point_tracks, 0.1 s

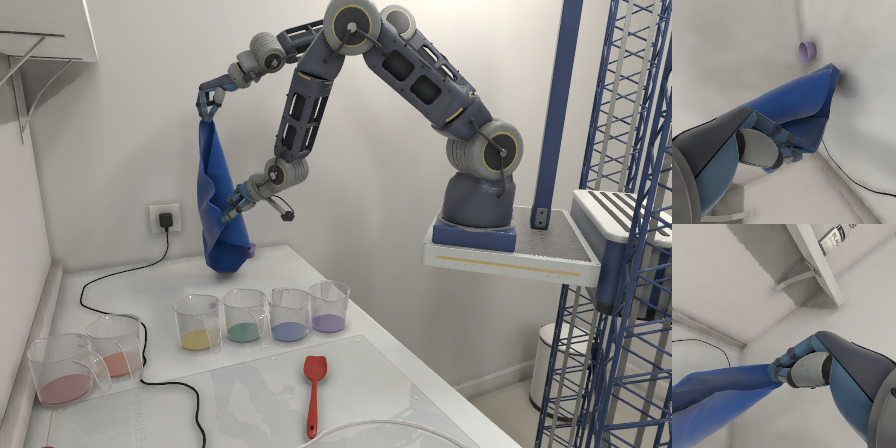R -318 -262 1111, -28 92 27, -96 -28 -5, 0, tips 11 37 104, 19 36 103, 2 45 107, -8 36 47. L -262 -18 1074, -77 63 5, 19 31 -93, 0, tips 13 -29 105, 22 -39 104, 7 -41 106, -9 -36 47. Camera 494, 2 -96 -28
0: (216.3, 67.1, 1.078)
1: (210.0, 117.7, 1.112)
2: (202.1, 115.3, 1.111)
3: (0.011, 0.037, 0.104)
4: (0.019, 0.036, 0.103)
5: (0.002, 0.045, 0.107)
6: (-0.008, 0.036, 0.047)
10: (263.6, 183.4, 1.067)
11: (225.0, 216.8, 1.065)
12: (225.3, 214.4, 1.083)
13: (0.013, -0.029, 0.105)
14: (0.022, -0.039, 0.104)
15: (0.007, -0.041, 0.106)
16: (-0.009, -0.036, 0.047)

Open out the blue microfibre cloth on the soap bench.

0: (210.5, 72.9, 1.091)
1: (202.6, 122.4, 1.123)
2: (194.8, 119.8, 1.121)
3: (0.015, 0.058, 0.094)
4: (0.017, 0.031, 0.101)
5: (0.004, 0.031, 0.099)
10: (253.1, 166.1, 1.030)
11: (218.3, 205.8, 1.030)
12: (218.2, 203.3, 1.048)
13: (0.016, -0.055, 0.095)
14: (0.016, -0.029, 0.100)
15: (0.003, -0.029, 0.099)
